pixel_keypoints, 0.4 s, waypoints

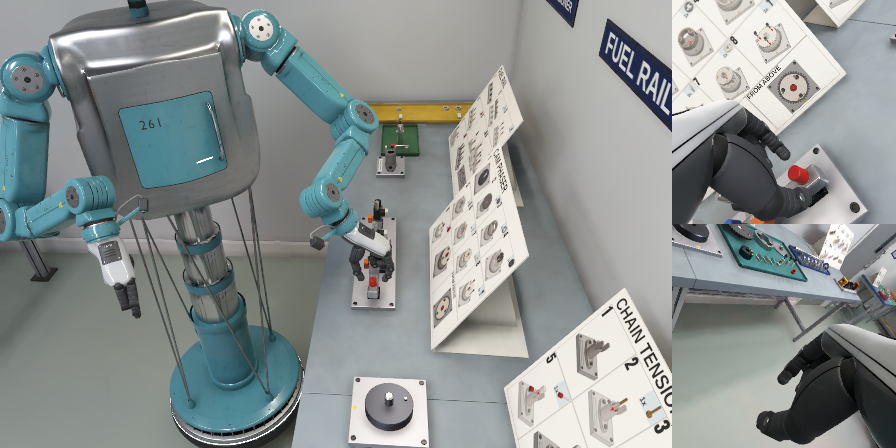R -388 153 992, 6 81 58, 41 51 -75, 22, tips 15 21 124, 15 73 125, 6 43 74. L 82 116 1144, 5 81 59, -99 -2 12, 22, tips 15 -21 124, 15 -73 125, 6 -44 74. Base. Camera 1704, -6 -81 -58

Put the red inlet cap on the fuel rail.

R280545500298606502301628498t500500500i500500500m500500500 L528462468517532470541532470t500507500i500495500m500500499 B500500500
